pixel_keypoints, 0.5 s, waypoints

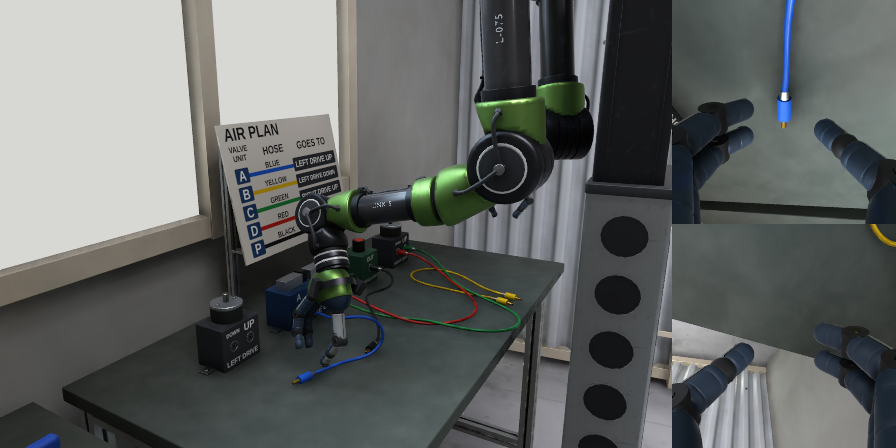R 468 -35 1508, -13 87 48, -99 -12 -4, 45, tips 0 -32 146, 12 31 147, -12 30 146. L -37 220 965, -25 95 20, 60 31 -73, 45, tips 0 32 146, 12 -31 146, -12 -30 147. Base. Camera 516, -2 -97 -25

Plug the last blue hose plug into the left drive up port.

R679421500677482500656478500t500500500i500500500m500500500 L492596478487700497466673489t500500500i500501500m500500500 B500500500
